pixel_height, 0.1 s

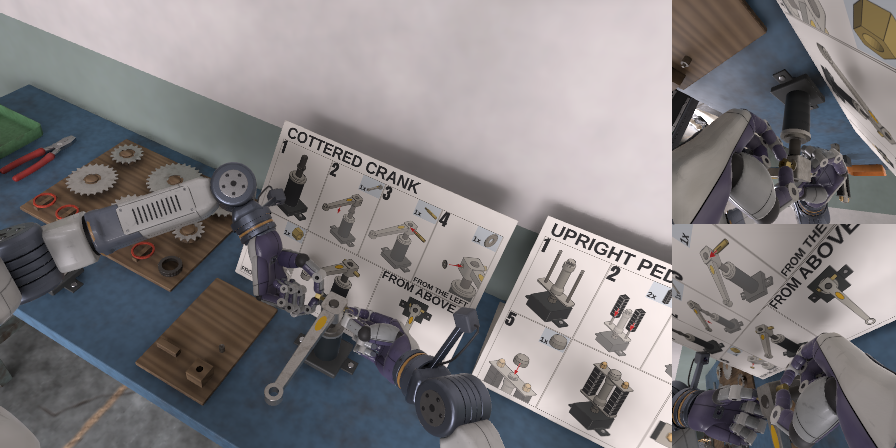R 78 650 477, -88 0 47, 36 64 68, 0, tips 17 35 106, 19 55 108, 6 45 62, -10 43 56, -22 42 51. L 45 645 492, 86 2 -51, 25 -89 38, 1, tips 18 -34 106, 19 -57 108, 7 -44 66, -10 -41 59, -21 -41 54. Base. Camera 775, 7 70 71, 99 -10 0

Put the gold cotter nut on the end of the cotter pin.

R342310125t501505498i501494497m500500501r500499500l501500500 L321300129500500500499t500498499i501503498m500500500r500500500l500500500 B500500500
